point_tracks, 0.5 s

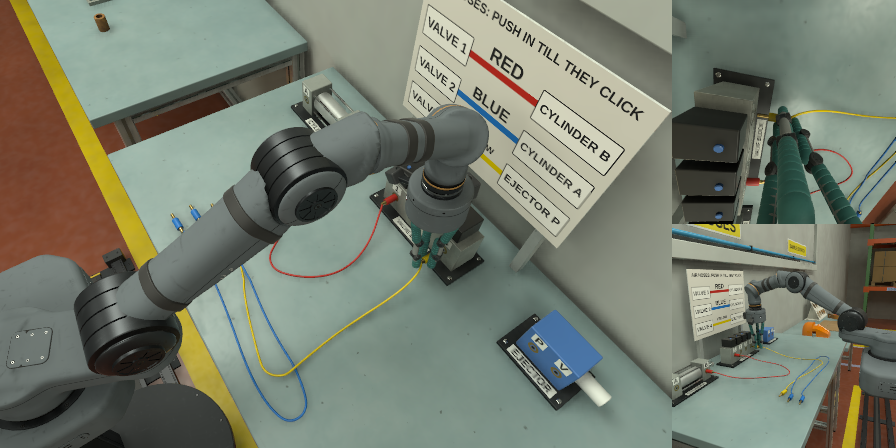R 164 64 852, 1 62 78, -3 78 -62, 17. Base. Camera 787, 3 -56 -83
0: (432.8, 216.3, 0.759)
1: (422.0, 249.1, 0.864)
2: (423.8, 265.3, 0.841)
base: (0.000, 0.000, 0.000)

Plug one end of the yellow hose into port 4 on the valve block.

0: (437.9, 213.3, 0.762)
1: (426.8, 248.0, 0.865)
2: (428.3, 260.6, 0.847)
